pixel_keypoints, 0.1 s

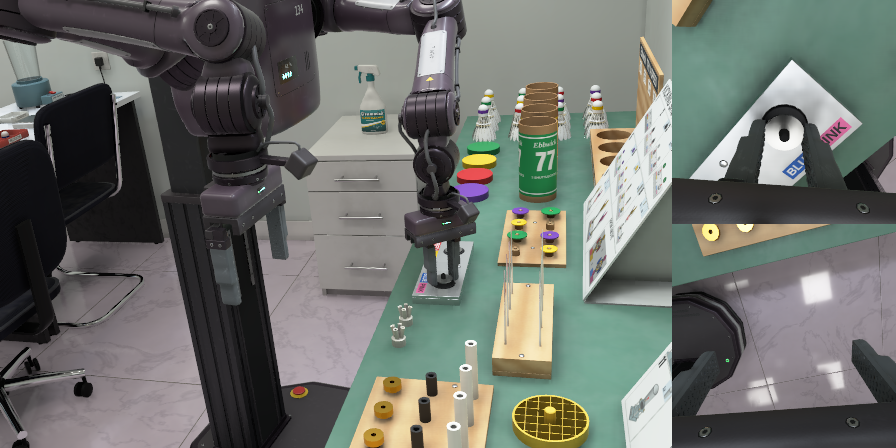R -97 57 891, 11 92 39, -40 40 -83, 110. L 184 88 1263, 10 92 39, -93 22 -28, 30. Camera 618, -11 -92 -38

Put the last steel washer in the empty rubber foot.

R405430500 L601481501594580502616572500
